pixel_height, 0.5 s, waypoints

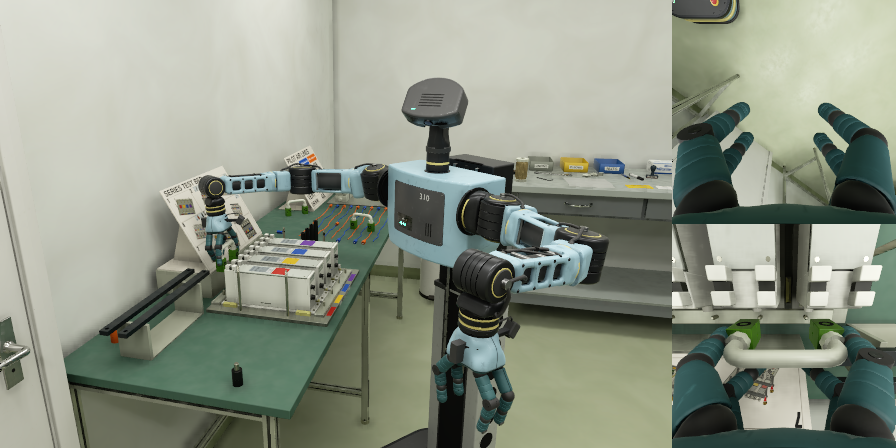R -364 583 1560, 9 100 -2, -25 0 -97, 107, tips 19 -60 131, 19 63 131, -19 25 130, -19 -26 130. L 206 523 707, -2 100 -1, 53 0 -85, 69, tips 19 42 131, 19 -43 131, -19 -43 131, -19 42 131. Base. Camera 725, 0 30 95, 100 1 0

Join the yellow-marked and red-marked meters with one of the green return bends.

R223270083500500500485t500515503i500475504m500500500r500500500 L469404202500500500501i500500500m500500500r500500500 B500500500
